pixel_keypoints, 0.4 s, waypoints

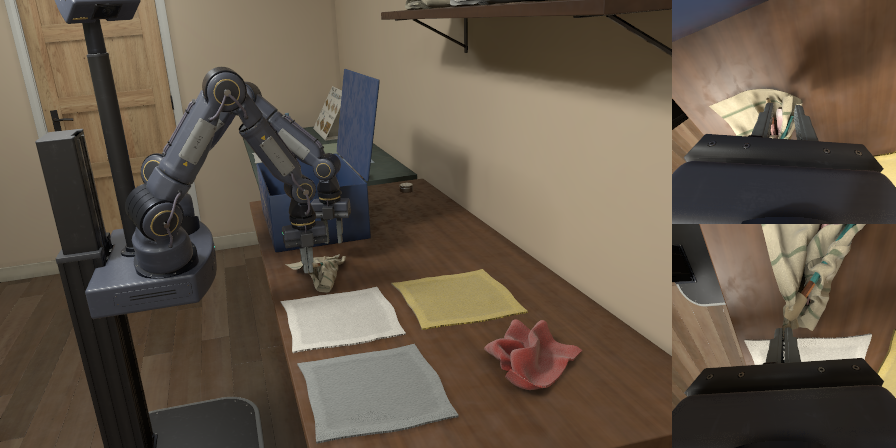R -75 117 1605, 8 94 34, 97 -14 17, 2. L -8 44 1798, 8 94 34, 98 -1 -20, 30. Base. Camera 711, -8 -94 -33

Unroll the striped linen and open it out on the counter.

L497490508507545508494544508
